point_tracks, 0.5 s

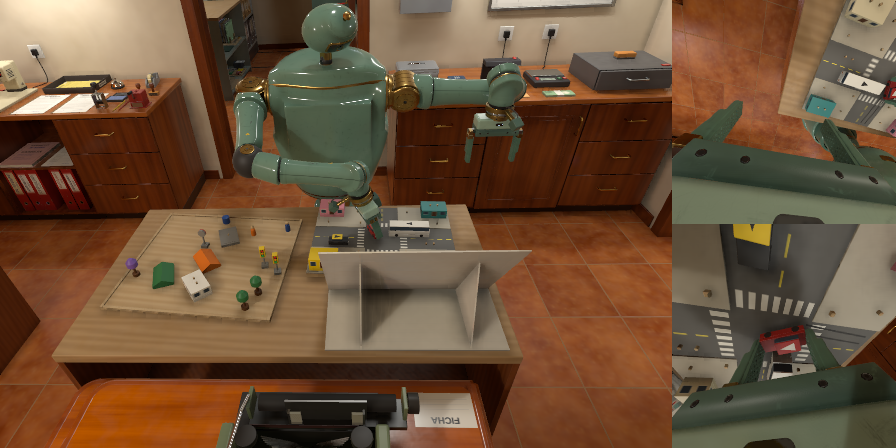R 116 13 1248, 34 68 65, -34 -55 76, 57. L 429 -188 1154, 4 79 61, -100 2 5, 110. Base. Camera 812, -4 -79 -61
0: (361.4, 198.6, 1.170)
1: (378.6, 234.5, 1.219)
2: (368.1, 220.2, 1.277)
10: (496.9, 115.1, 1.081)
11: (465.0, 156.6, 1.157)
12: (512.2, 155.3, 1.151)
base: (0.000, 0.000, 0.000)

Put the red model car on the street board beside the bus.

0: (361.4, 201.1, 1.175)
1: (377.8, 235.8, 1.227)
2: (368.8, 223.3, 1.278)
10: (496.8, 115.0, 1.081)
11: (464.9, 156.5, 1.157)
12: (512.1, 155.3, 1.151)
